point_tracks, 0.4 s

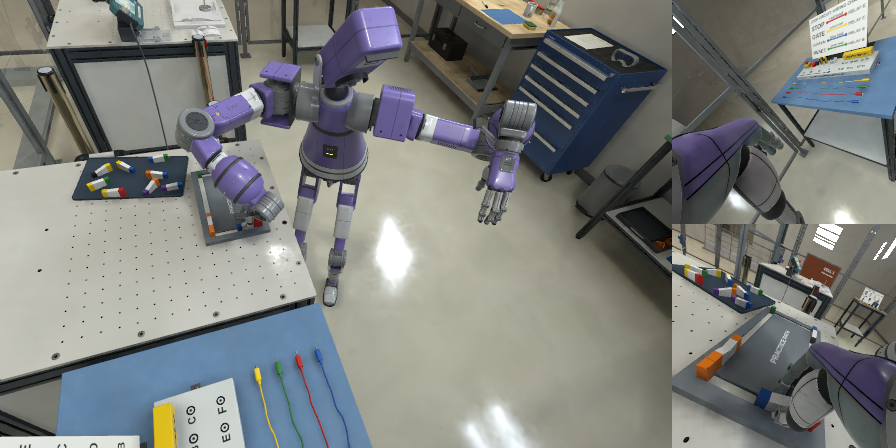R -298 -2 1206, -30 64 70, -33 -76 55, 10, tips 15 34 124, 23 58 126, 6 59 125, -10 42 57. L 377 -56 934, -11 65 75, 17 -73 66, 96, tips 15 12 123, 21 -106 124, 4 -106 125, -13 -107 122. Base. Camera 978, 11 -65 -75
0: (250.9, 197.8, 1.122)
1: (246.8, 226.0, 1.198)
2: (245.0, 219.1, 1.214)
3: (0.015, 0.034, 0.124)
4: (0.023, 0.058, 0.126)
5: (0.006, 0.059, 0.125)
6: (-0.010, 0.042, 0.057)
10: (501.4, 165.8, 0.844)
11: (478.3, 186.4, 0.972)
12: (482.6, 217.5, 0.896)
13: (0.015, 0.012, 0.123)
14: (0.021, -0.106, 0.124)
15: (0.004, -0.106, 0.125)
16: (-0.013, -0.107, 0.122)
base: (0.000, 0.000, 0.000)

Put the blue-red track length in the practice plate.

0: (251.5, 198.5, 1.125)
1: (247.4, 226.6, 1.201)
2: (245.6, 219.6, 1.218)
3: (0.016, 0.033, 0.124)
4: (0.024, 0.060, 0.126)
5: (0.006, 0.060, 0.125)
6: (-0.010, 0.041, 0.058)
10: (501.4, 165.7, 0.844)
11: (478.2, 186.4, 0.973)
12: (482.6, 217.5, 0.896)
